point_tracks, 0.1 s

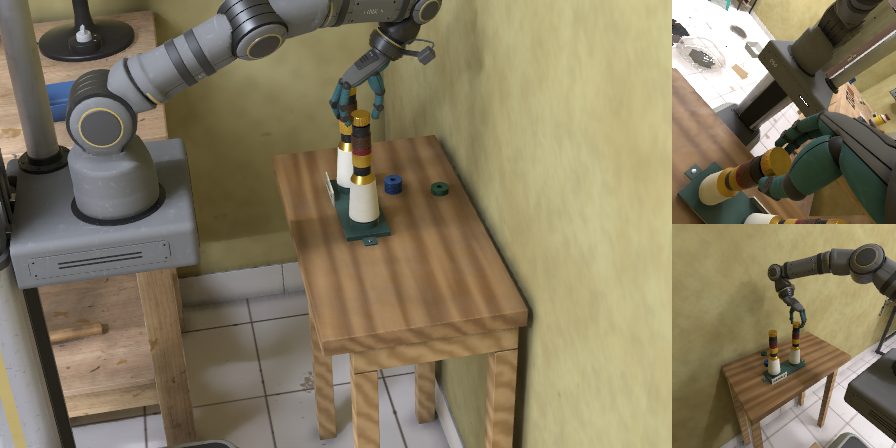R 42 -184 1899, 4 83 56, -96 18 -20, 38, tips 13 14 105, 20 64 106, 5 65 105. Base. Camera 1129, -5 -83 -55
0: (357.7, 49.9, 1.833)
1: (376.0, 111.9, 1.905)
2: (343.4, 117.3, 1.893)
3: (0.013, 0.014, 0.105)
4: (0.020, 0.064, 0.106)
5: (0.005, 0.065, 0.105)
base: (0.000, 0.000, 0.000)

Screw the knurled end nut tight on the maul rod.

0: (357.7, 49.2, 1.832)
1: (373.4, 111.8, 1.902)
2: (346.0, 116.0, 1.894)
3: (0.013, 0.019, 0.105)
4: (0.020, 0.058, 0.106)
5: (0.005, 0.060, 0.105)
